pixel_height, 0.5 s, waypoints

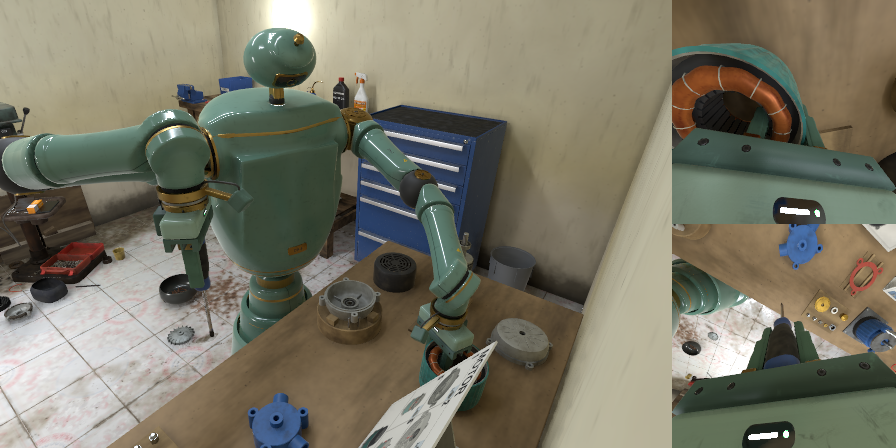R -213 364 516, 0 100 1, 10 0 -100, 29. L 222 645 598, -1 100 4, -45 -4 89, 33. Base. Camera 676, 1 47 88, 100 -1 0

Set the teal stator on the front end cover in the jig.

R198271312500500500490 L438357048495499498467 B500500500
